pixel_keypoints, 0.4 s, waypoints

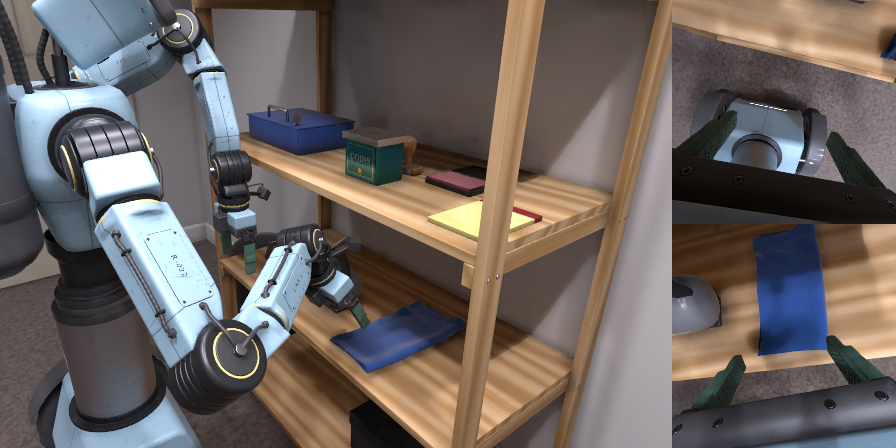R 18 177 982, 38 67 64, 66 29 -70, 100. L -220 76 1078, -1 92 38, 59 32 -74, 110. Camera 1132, 0 -92 -38

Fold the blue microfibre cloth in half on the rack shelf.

R492571518499608511532639523 L398475500
